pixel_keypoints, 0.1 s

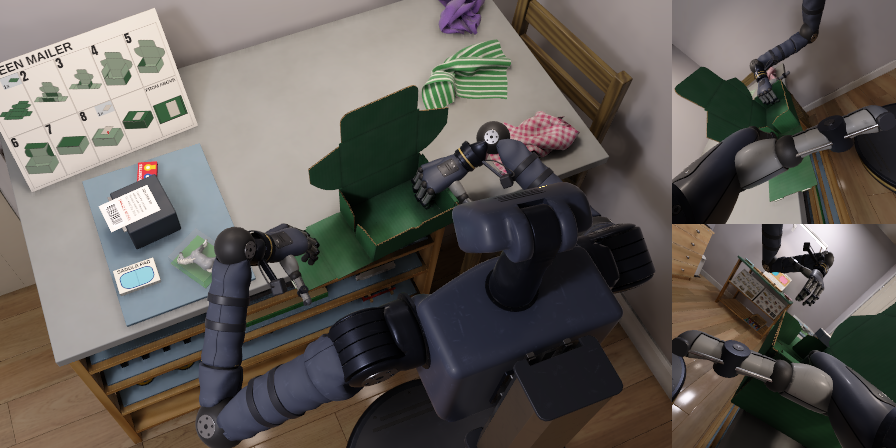R 205 -40 1770, -31 60 74, -83 20 -52, 17, tips 122 1 32, 20 37 110, 7 28 99, -7 31 101, -27 40 96. L -81 89 1555, 4 49 87, -78 56 -28, 59, tips 122 -2 33, 22 -80 125, 9 -73 121, -12 -81 121, -33 -81 109. Base. Camera 2307, 0 -52 -86

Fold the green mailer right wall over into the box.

R609428508592478505583482507t500500500i500500500m500499499r500500499l504499499 L449526499438585498471549500t500502499i499500500m501500500l500500500 B500500500
